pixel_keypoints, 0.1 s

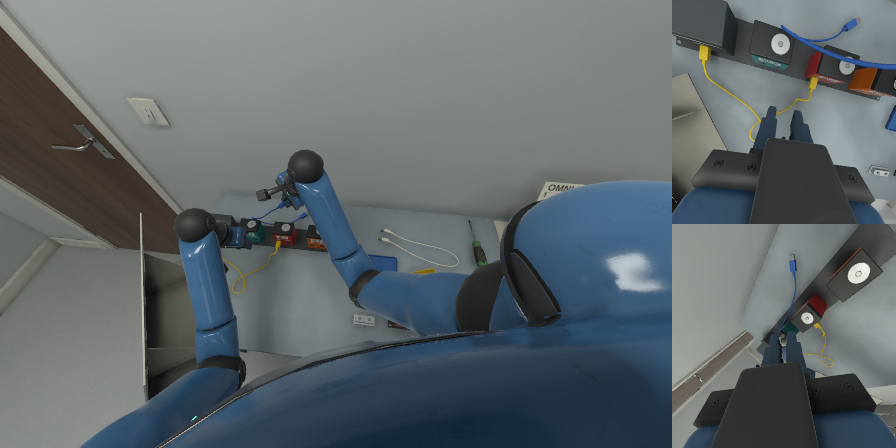R -141 -70 712, -35 22 91, 57 82 2, 11. L -278 61 721, 8 26 96, 100 0 -9, 23. Base. Head -22 56. Camera 1580, 0 -55 -83

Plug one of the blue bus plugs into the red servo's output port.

R466458467448474458453482463 L389529437426533437413535450 B500500500
